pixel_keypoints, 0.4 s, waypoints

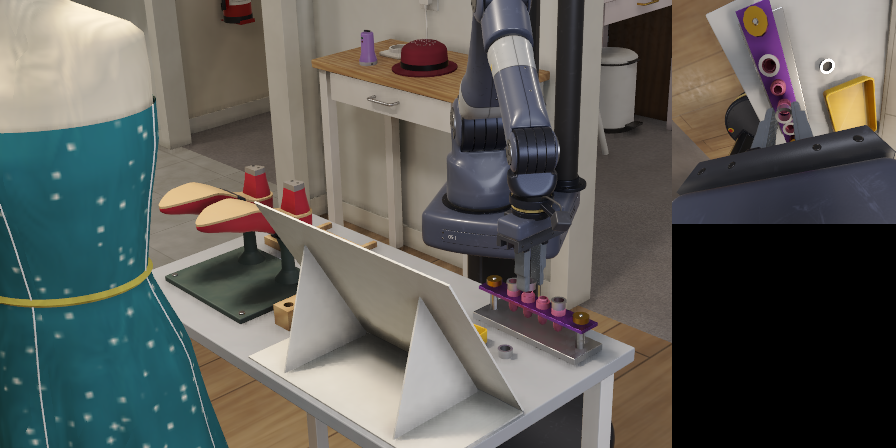R 317 91 1678, 6 92 40, -78 29 -56, 23. Camera 1663, -6 -92 -40

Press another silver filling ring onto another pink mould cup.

R692482501695580497687586505
